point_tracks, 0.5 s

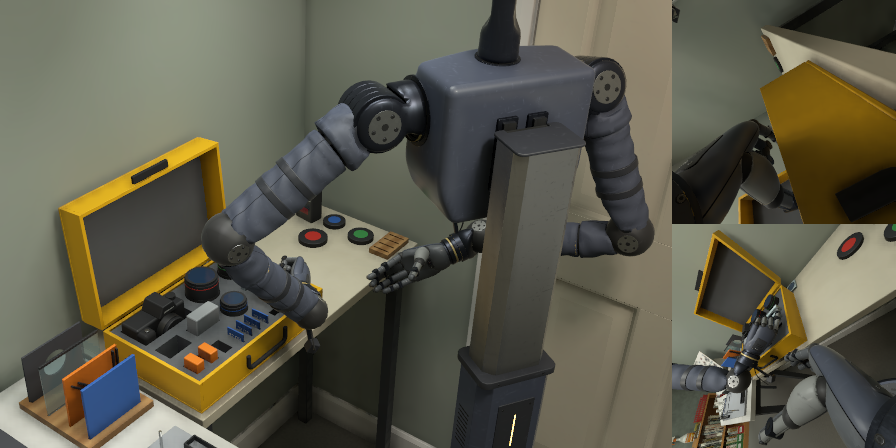R 120 113 1960, -62 48 -63, -69 7 72, 96, tips 15 -12 123, 21 106 124, 4 106 125, -13 107 122, -28 104 102. L -146 116 2046, -80 -15 57, -58 41 -70, 55, tips 14 1 125, 14 -94 125, 6 -44 67, -10 -42 58, -22 -40 53. Base. Camera 1290, 3 -85 -53
0: (422.7, 248.6, 2.035)
1: (411.7, 275.6, 1.918)
2: (371.8, 277.2, 2.002)
3: (0.015, -0.012, 0.123)
4: (0.021, 0.106, 0.124)
5: (0.004, 0.106, 0.125)
6: (-0.013, 0.107, 0.122)
7: (-0.028, 0.104, 0.102)
10: (311.8, 285.9, 1.977)
11: (258.2, 283.1, 2.020)
12: (279.5, 268.0, 2.072)
13: (0.014, 0.001, 0.125)
14: (0.014, -0.094, 0.125)
15: (0.006, -0.044, 0.067)
16: (-0.010, -0.042, 0.058)
17: (-0.022, -0.040, 0.053)
base: (0.000, 0.000, 0.000)

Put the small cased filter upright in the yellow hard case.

0: (422.7, 248.6, 2.035)
1: (411.7, 275.7, 1.918)
2: (371.8, 277.3, 2.002)
10: (311.8, 279.6, 1.968)
11: (258.1, 276.9, 2.011)
12: (279.3, 262.0, 2.063)
13: (0.015, 0.001, 0.125)
14: (0.015, -0.094, 0.125)
15: (0.006, -0.044, 0.073)
16: (-0.010, -0.039, 0.064)
17: (-0.021, -0.039, 0.060)
